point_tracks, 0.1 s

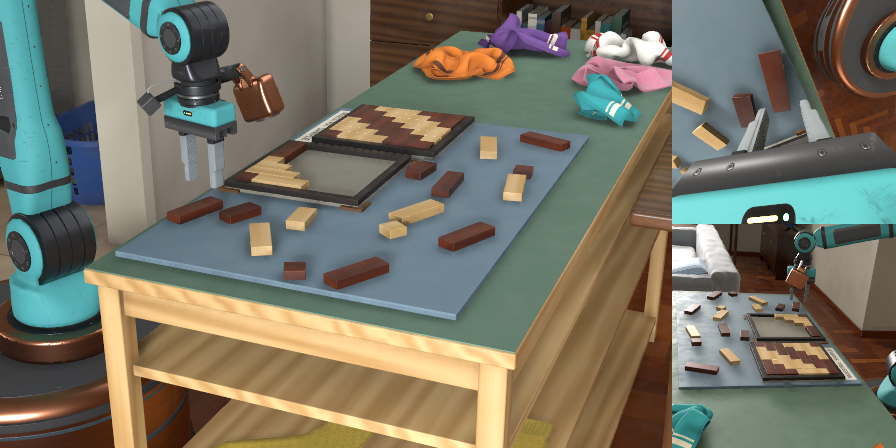R -205 -75 1639, 2 92 39, -78 -23 58, 45. Camera 612, -1 -93 -38
0: (197.7, 99.9, 1.593)
1: (217.9, 179.0, 1.621)
2: (188.5, 170.5, 1.658)

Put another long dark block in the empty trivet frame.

0: (188.6, 111.4, 1.576)
1: (207.9, 191.7, 1.601)
2: (179.4, 182.6, 1.640)
